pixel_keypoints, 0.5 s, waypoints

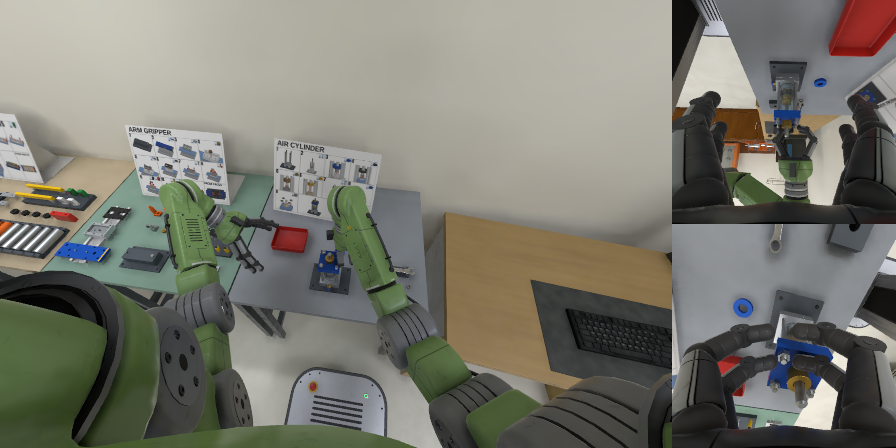R 26 96 784, 0 58 81, 12 81 -58, 14, tips 18 -15 130, 18 15 130, -18 16 131, -18 -15 131. L -217 67 739, 64 53 56, 15 -80 58, 126, tips 18 74 147, 18 -74 147, -18 -74 147, -18 74 147. Base. Camera 840, 0 -59 -81

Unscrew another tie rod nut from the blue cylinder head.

R508512500506539495508547505t500506500i500492500m500492500r500508499 L393501500 B500500500
